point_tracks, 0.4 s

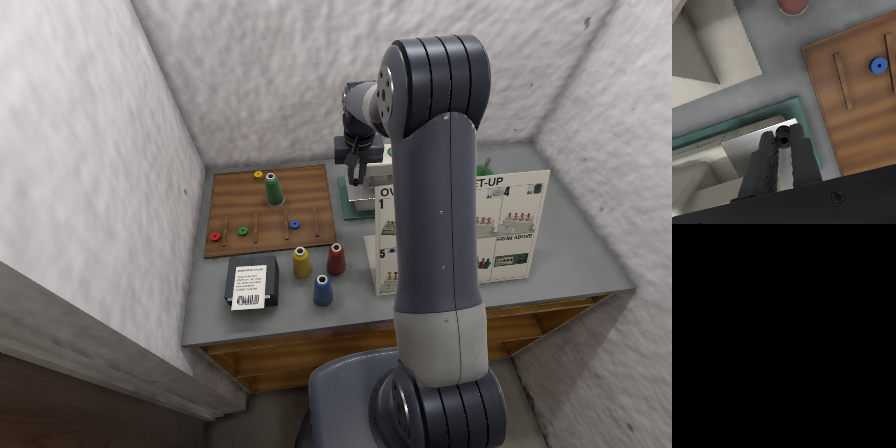R 51 -115 837, -1 59 81, -100 5 -4, 14. Base. Head -7 54. Camera 817, 0 -59 -81
0: (357.9, 140.4, 0.740)
1: (361.7, 177.5, 0.838)
2: (348.3, 178.1, 0.836)
base: (0.000, 0.000, 0.000)
head: (-0.127, 0.942)

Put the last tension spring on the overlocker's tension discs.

0: (394.5, 111.8, 0.737)
1: (391.4, 152.5, 0.834)
2: (383.4, 152.8, 0.834)
head: (-0.126, 0.941)
